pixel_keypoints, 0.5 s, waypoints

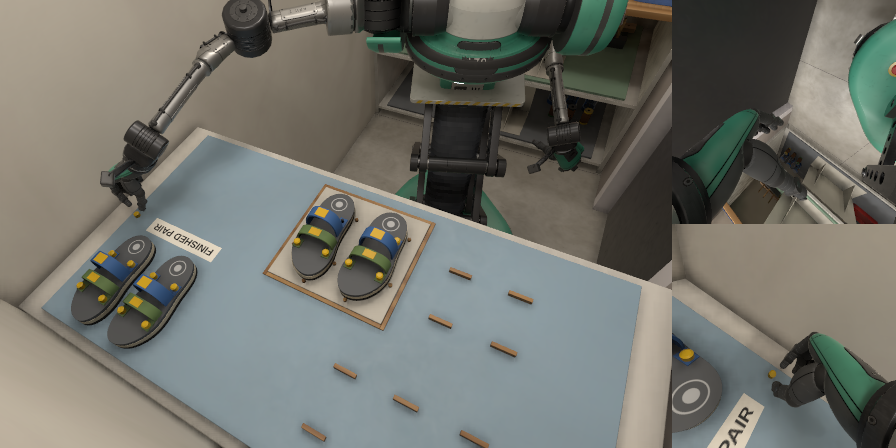R -472 -47 960, 0 69 73, -93 -26 26, 13, tips 15 28 124, 15 67 126, 6 44 74, -10 40 66, -22 40 59. L 639 -205 1223, 2 -29 96, -78 -60 -17, 96, tips 15 12 123, 21 -106 124, 4 -106 125, -13 -107 122, -28 -104 102. Base. Camera 1596, -10 -57 -81

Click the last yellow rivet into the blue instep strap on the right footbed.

R278412505305475504291469505t500500500i500500500m500500500r500500500l500500500 L732405500698378500724414500 B500500500
